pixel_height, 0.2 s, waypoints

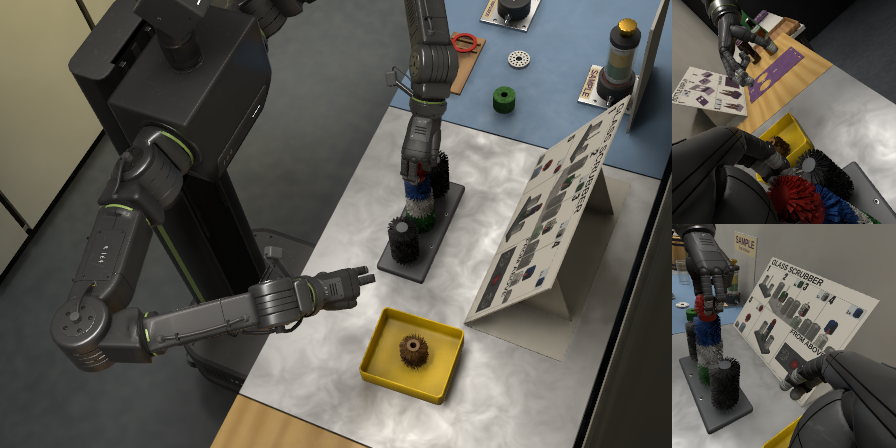R -168 1324 713, -7 86 50, 99 -1 14, 74, tips 12 -4 105, 20 82 106, 5 83 106, -8 34 55, -18 33 50. L -30 1336 941, 0 100 0, 32 0 95, 33, tips 14 -15 105, 20 -61 105, 6 -61 106, -8 -36 47, -18 -35 43. Base. Camera 1555, -11 84 53, 99 13 0

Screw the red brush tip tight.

R340279231500500500501t500499500i500500500m500500500r500501499l500500500 L415167219500508500485t501468489i498517495m499518494r500501500l500501501 B500500500
